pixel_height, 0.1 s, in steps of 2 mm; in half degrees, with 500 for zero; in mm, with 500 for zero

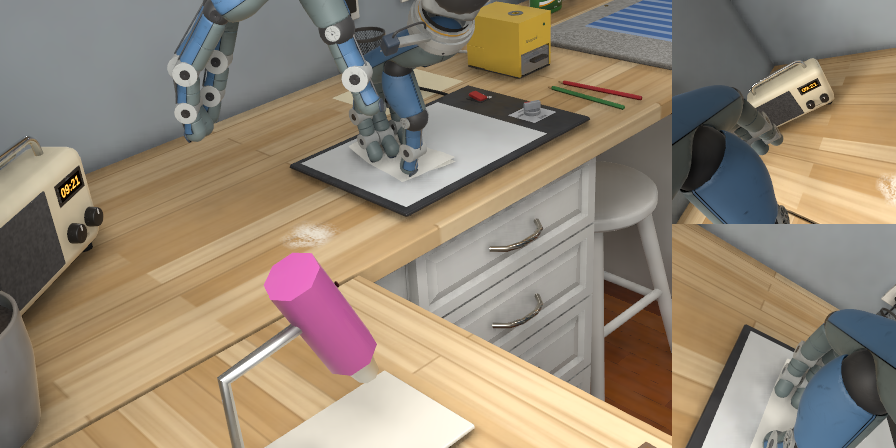R 24 571 1264, -1 100 1, -54 -1 84, 46, tips 26 39 197, 37 112 199, 7 110 200, -22 110 194. L -97 356 952, 0 100 0, 100 0 -8, 154, tips 27 17 196, 37 -167 198, 7 -168 200, -22 -169 194. Camera 1368, -5 47 88, 99 11 0

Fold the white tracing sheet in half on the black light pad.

R393155396501500500519t502483501i500502500m500504500r500504500 L284102506500500500500i500500500m500500500
